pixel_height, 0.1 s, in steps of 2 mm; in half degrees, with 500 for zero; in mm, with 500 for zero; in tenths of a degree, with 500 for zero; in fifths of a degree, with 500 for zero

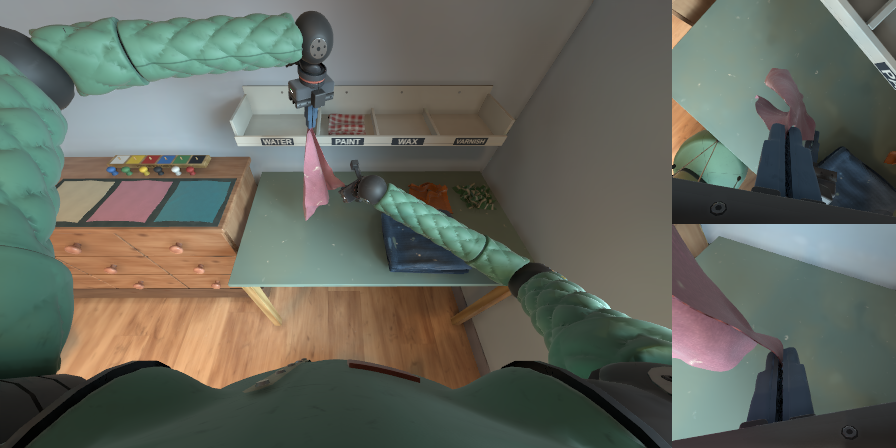R 35 608 640, -36 63 69, 81 -15 57, 2. L -75 343 642, -12 98 16, 84 2 55, 2. Base. Head 0 52. Camera 1621, 0 79 61, 100 0 0

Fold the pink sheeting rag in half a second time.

R347187510498492494499 L307122638499517499498 B500500500
